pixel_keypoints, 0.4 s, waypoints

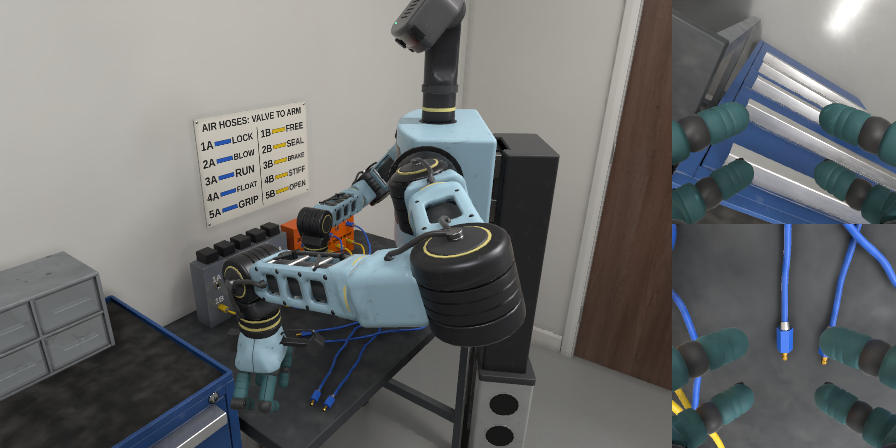R -45 200 1219, 2 93 37, 31 35 -89, 34, tips 19 -25 109, 19 25 110, -19 25 110, -19 -25 110. L -104 270 728, 2 93 38, -16 37 -91, 33, tips 19 25 110, 19 -25 110, -19 -25 110, -19 25 109. Base. Camera 1549, -2 -93 -37

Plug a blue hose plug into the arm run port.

R475593520475647515478661524t500505499i500494498m500494498r500506498 L425663501427779503436745498t500500500i500500500m500500500r500500500 B500500500
